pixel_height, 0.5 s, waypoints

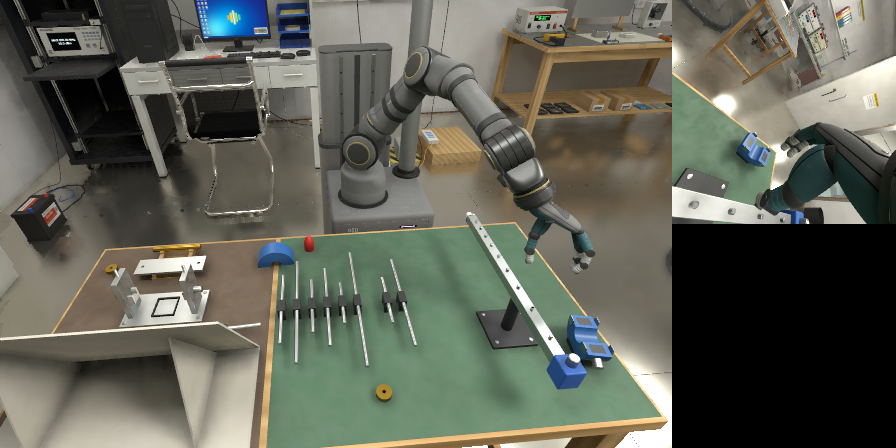R 371 462 497, -7 95 -30, 94 -3 -33, 59, tips 13 5 105, 18 77 106, 4 77 105. Base. Camera 637, -1 60 80, 100 2 0

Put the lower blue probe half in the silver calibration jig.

R606305121493476500500t500498500i500499500m500499500 B500500500
